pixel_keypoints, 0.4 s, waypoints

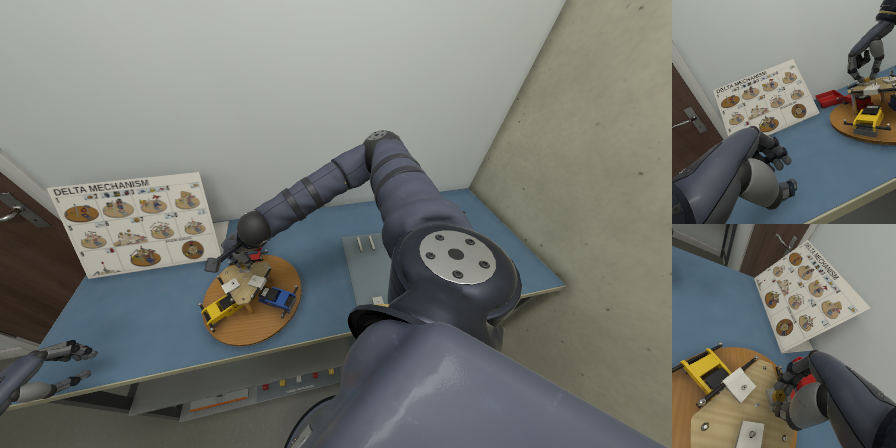R -261 114 635, 0 70 71, -83 -39 39, 12, tips 14 33 124, 24 60 126, 6 60 125, -10 42 56, -22 42 51. L -545 305 485, 27 34 90, 19 90 -40, 20, tips 15 -30 124, 21 -64 126, 4 -64 125, -12 -65 122, -27 -67 110. Base. Head -55 46. Camera 661, 0 -70 -72

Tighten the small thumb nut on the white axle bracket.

R392517499406563499408554502t504516495i498491497m500494498r500499501l501499500 L159732500247722503251696498t500500500i500500500m500500500r500499500l500499500 B500500500
